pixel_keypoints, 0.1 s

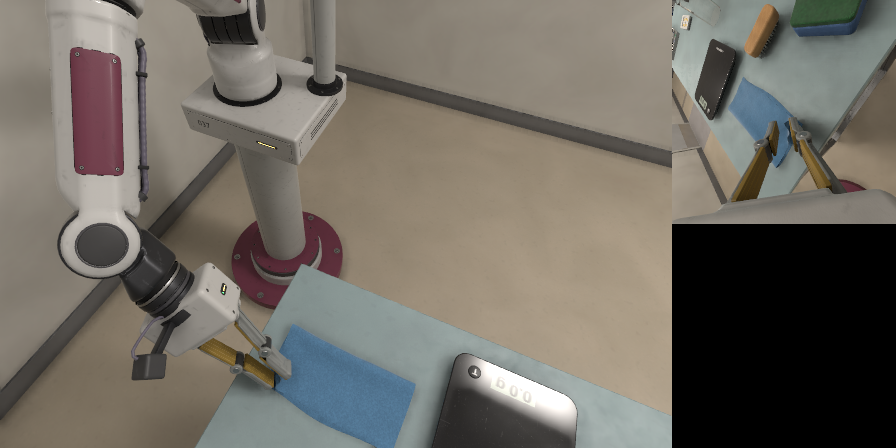R -89 205 515, 56 68 47, -82 54 20, 20. Camera 1423, 0 -58 -82

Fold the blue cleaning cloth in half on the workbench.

R375646492448707497425726496
